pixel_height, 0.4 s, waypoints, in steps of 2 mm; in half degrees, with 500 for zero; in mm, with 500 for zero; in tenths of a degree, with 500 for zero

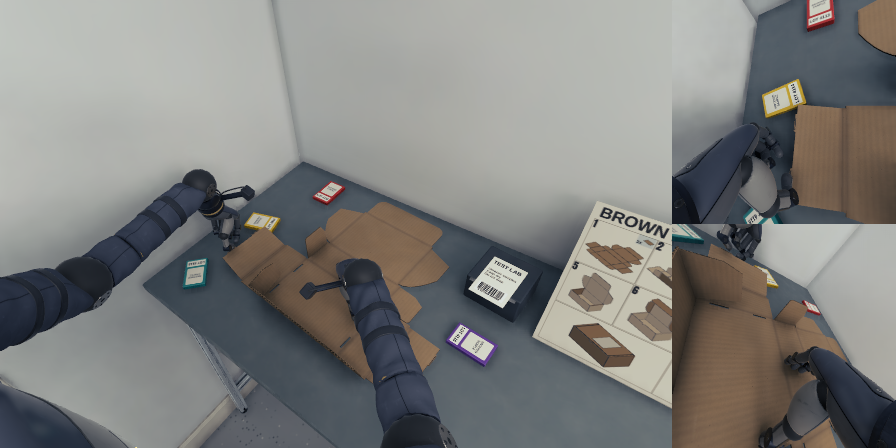R -37 790 578, 0 100 3, -20 -3 98, 96, tips 15 -11 122, 21 106 124, 4 106 125, -13 107 122, -28 104 102. L -334 777 740, -1 92 -40, -4 -40 -91, 14, tips 17 -27 106, 17 -67 108, 7 -44 74, -10 -40 66, -22 -39 59. Base. Camera 1655, -6 69 72, 100 9 0

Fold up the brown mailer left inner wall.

R349302422497499500500t502503501i500500500m502499501r500500500l500500500 L235250433499500499499t500500500i500500500m500500500r500500499l500500500 B500500500
